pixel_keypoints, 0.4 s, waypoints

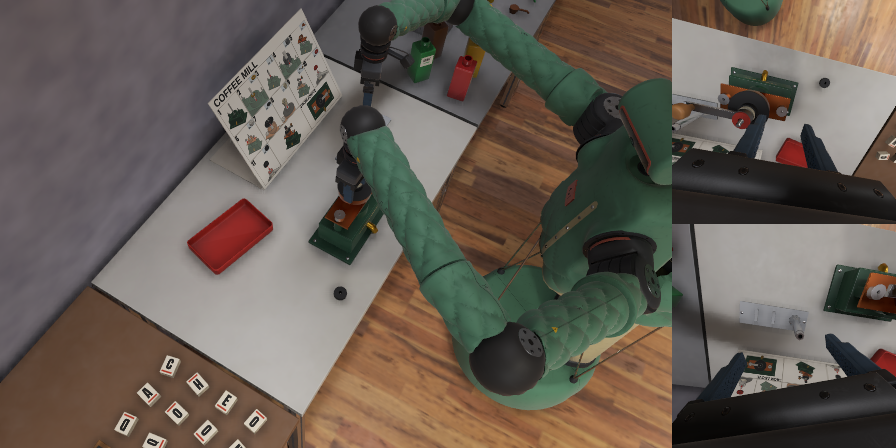R 87 -347 1530, -4 51 86, -15 85 -51, 110. L 43 -81 1331, -4 51 86, -51 73 -45, 50. Camera 1384, 4 -51 -86

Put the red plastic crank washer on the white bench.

R537247500535272500529327500 L525361530513426528529395527
